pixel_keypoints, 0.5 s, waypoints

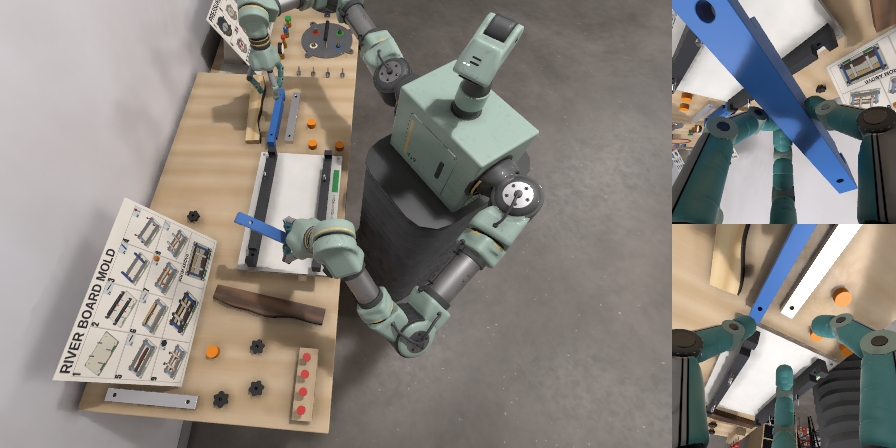R -210 -439 1111, 5 53 85, 100 3 -8, 56, tips 0 -36 146, 31 18 147, -31 18 146. L -108 30 838, -45 -2 89, -41 89 -19, 15, tips 0 28 146, 5 -6 143, -8 -6 143. Base. Camera 1002, -1 -43 -90

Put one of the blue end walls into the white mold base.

R432268575427310573450313575t500500500i499499500m500500500 L459500510450520516452509514t500470485i495520490m502517493 B500500501
